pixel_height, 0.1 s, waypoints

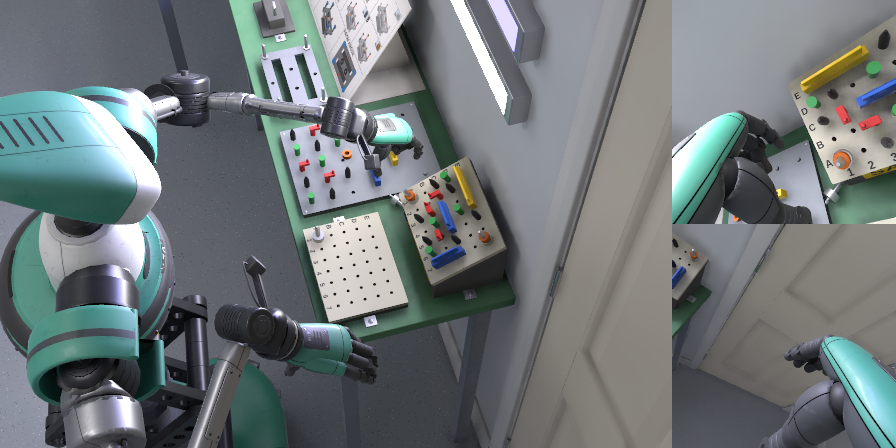R -69 1312 603, 0 100 0, 99 0 14, 96, tips 15 -12 123, 21 106 124, 4 106 125, -13 107 122, -28 104 102. L 54 1521 1131, 5 100 3, -91 6 -42, 47, tips 15 -5 125, 15 -90 126, 6 -44 75, -10 -40 66, -21 -39 59. Base. Camera 1652, -4 84 55, 100 4 0

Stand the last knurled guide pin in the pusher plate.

R328363340500500500500t500500500 L396172098504483491486t500488500i500511500m500500500r500500500l500499499 B500500500
